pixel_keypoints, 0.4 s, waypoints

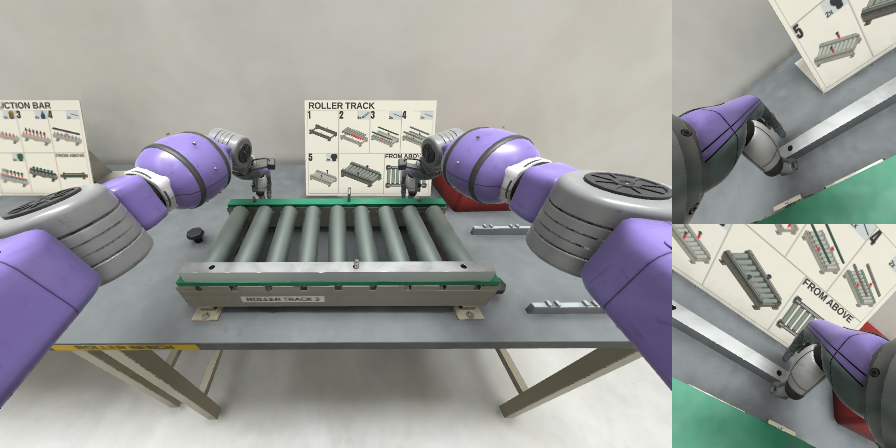R 212 -74 677, 0 78 63, -1 -63 78, 24, tips 15 20 124, 15 74 125, 6 43 74, -10 40 66. L -209 -73 675, 0 78 63, 1 63 -78, 25, tips 15 -19 124, 15 -74 126, 7 -44 74, -10 -40 66. Base. Head 0 39. Camera 1206, 0 -78 -63

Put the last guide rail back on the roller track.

R576417521569478514566463523t500500500i500500500m500500499r500501499 L423417521429479514434464523t500500500i500500500m500500500r500500500 B500500500
